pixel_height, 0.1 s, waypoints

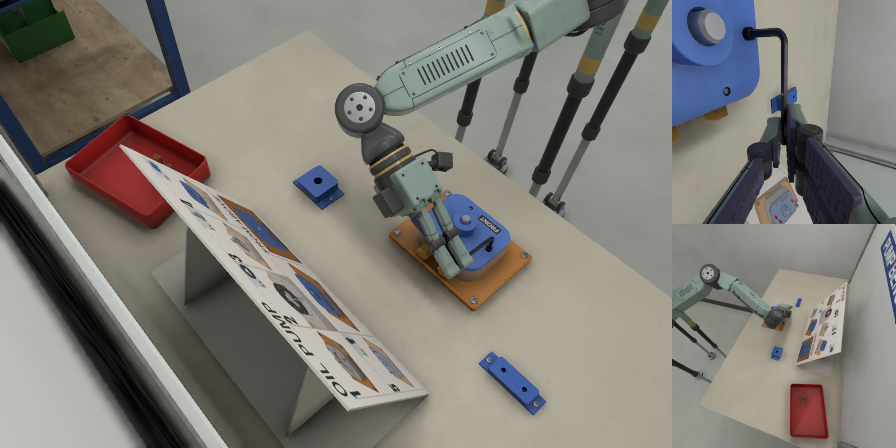R 158 674 405, 52 50 -69, 30 -87 -40, 4. Base. Camera 766, -1 82 57, 100 1 0

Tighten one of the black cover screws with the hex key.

R447254092500517500497 B500500500
